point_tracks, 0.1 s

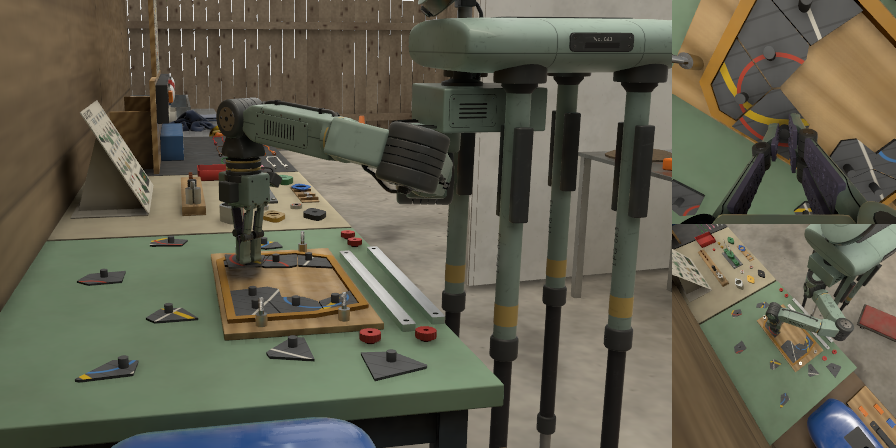R -165 52 1434, 0 97 22, 74 15 -66, 11. Base. Camera 428, 0 -97 -22
0: (243.2, 186.7, 1.407)
1: (239.4, 249.6, 1.444)
2: (250.6, 252.5, 1.424)
base: (0.000, 0.000, 0.000)

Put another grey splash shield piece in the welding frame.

0: (243.2, 188.3, 1.408)
1: (241.5, 251.7, 1.441)
2: (248.6, 253.6, 1.428)
